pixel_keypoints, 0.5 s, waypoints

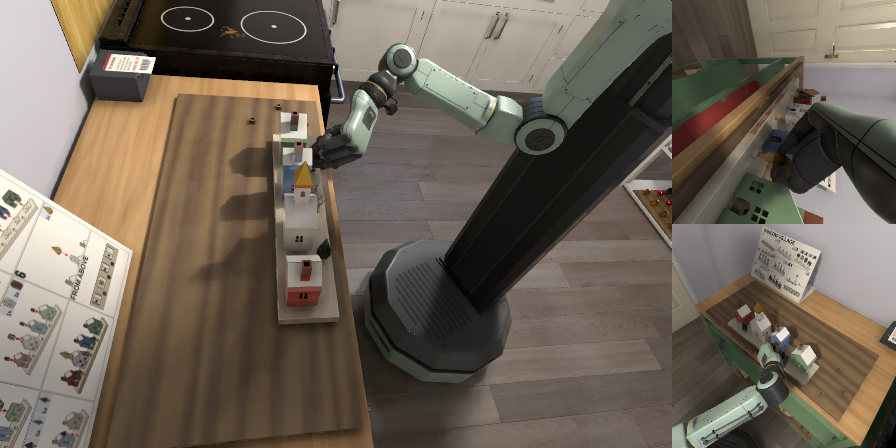R -42 -152 879, -86 36 37, 11 83 -55, 12, tips 19 33 148, 21 74 150, 8 54 75, -13 51 68. Base. Camera 695, 15 -61 -78

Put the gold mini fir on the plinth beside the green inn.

R528363502481394498481404506t501508498i501493498m500500500r500500500 B500500500
